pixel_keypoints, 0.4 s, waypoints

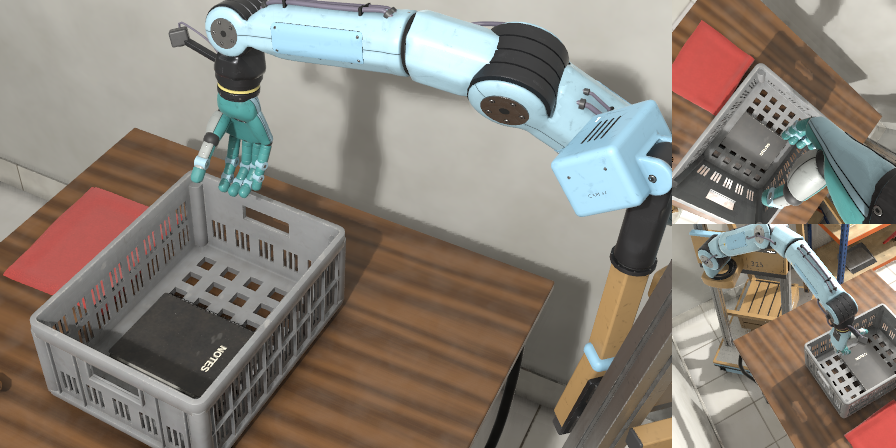R -176 -64 1407, -36 93 1, 33 12 93, 80, tips 15 -1 124, 21 94 125, 4 94 125, -12 95 122, -28 96 107. Camera 1935, 2 -74 -67

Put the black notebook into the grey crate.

done
